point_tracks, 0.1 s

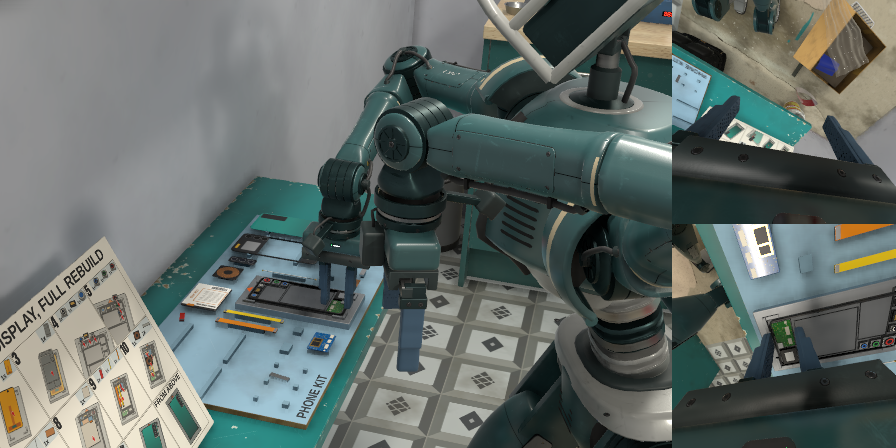R 2 120 1618, -4 90 43, -96 -16 24, 29. L 65 105 1016, -4 90 43, 7 43 -90, 110. Base. Camera 1625, 4 -90 -43
0: (339.0, 230.7, 1.566)
1: (350.3, 299.4, 1.612)
2: (321.7, 294.2, 1.624)
10: (407.4, 219.5, 0.965)
11: (407.7, 360.7, 0.958)
12: (391.1, 294.1, 1.075)
base: (0.000, 0.000, 0.000)

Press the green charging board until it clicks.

0: (339.2, 230.5, 1.566)
1: (350.5, 299.2, 1.612)
2: (322.0, 294.1, 1.624)
